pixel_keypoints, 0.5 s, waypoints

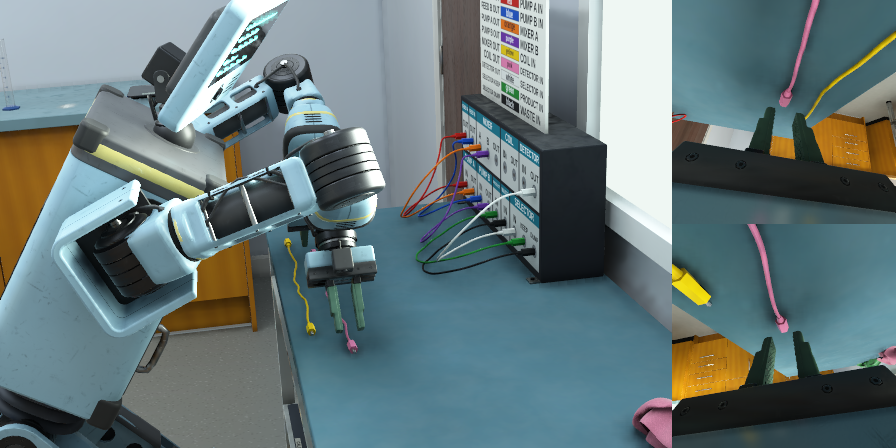R 21 159 1540, 15 92 -36, 99 -11 14, 24. L -46 30 1936, -6 53 85, -99 10 -13, 24. Base. Camera 1540, -6 -95 -32

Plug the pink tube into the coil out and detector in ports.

R502565503500671503527666503 L480491506467539506488535506
